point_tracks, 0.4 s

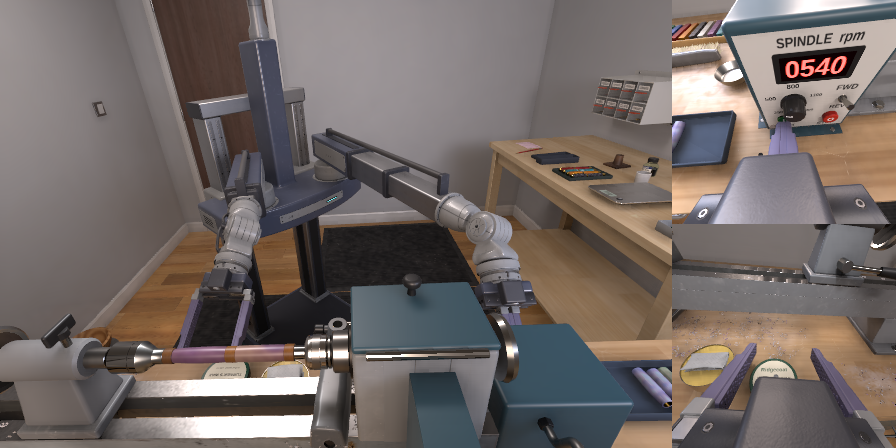R -210 211 537, -7 82 -57, -99 1 14, 80. L 287 228 506, 2 91 -41, -100 5 6, 0. Camera 491, -7 -89 -46
0: (226.1, 284.0, 0.605)
1: (235.7, 353.2, 0.530)
2: (178.5, 350.4, 0.544)
10: (502.6, 293.2, 0.556)
11: (514.3, 371.1, 0.507)
12: (527.6, 370.7, 0.506)

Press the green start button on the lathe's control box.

0: (226.1, 284.2, 0.605)
1: (235.7, 353.5, 0.529)
2: (178.5, 350.6, 0.543)
10: (503.0, 293.7, 0.554)
11: (514.8, 371.8, 0.505)
12: (528.2, 371.5, 0.504)
